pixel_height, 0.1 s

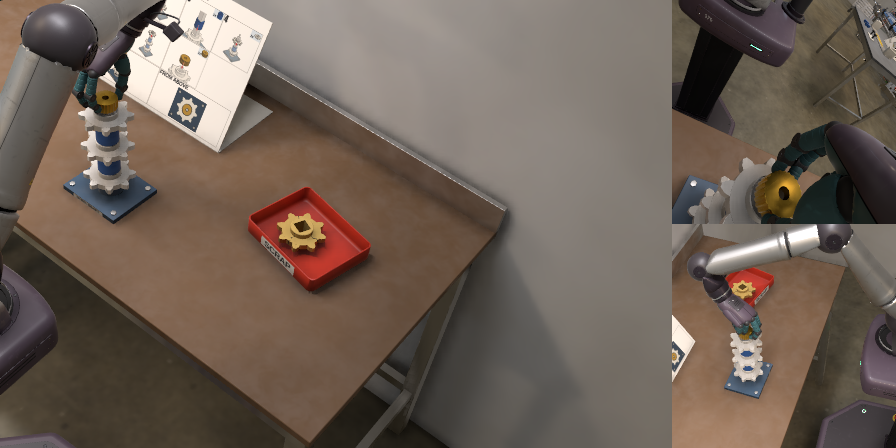R -263 1079 1259, 0 100 0, -74 0 -68, 35, tips 14 22 124, 25 71 125, 6 72 125, -10 42 56, -22 42 51. Camera 1320, 11 73 68, 99 -15 0

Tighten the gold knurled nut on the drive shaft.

R105098241501541501486t504533489i497484495m500484495r500501499l500500500
